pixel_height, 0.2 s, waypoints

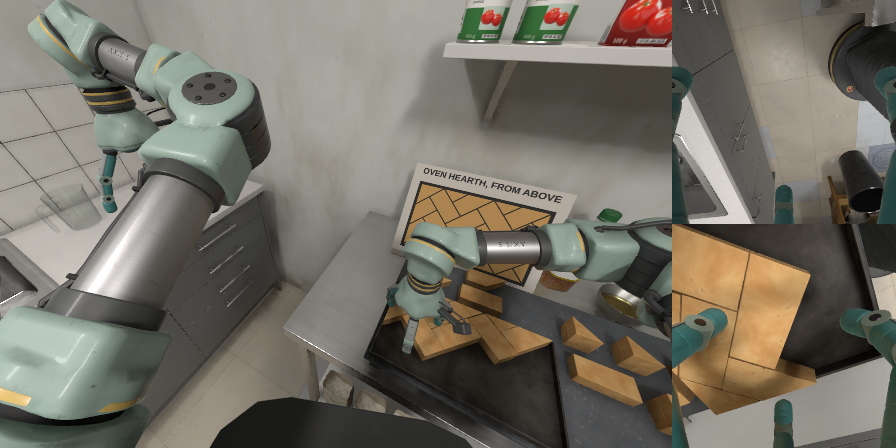R 173 515 281, 7 100 0, -99 7 -8, 103, tips 0 -57 147, 49 28 147, -57 32 146. L -364 252 429, 0 100 0, 99 0 -14, 142, tips 0 82 147, 71 -41 147, -71 -41 147. Base. Camera 630, 0 63 78, 100 0 0

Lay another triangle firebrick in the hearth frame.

R414320127500500500495t500500500i500500500m507497501 L157187379500500500500 B500500500
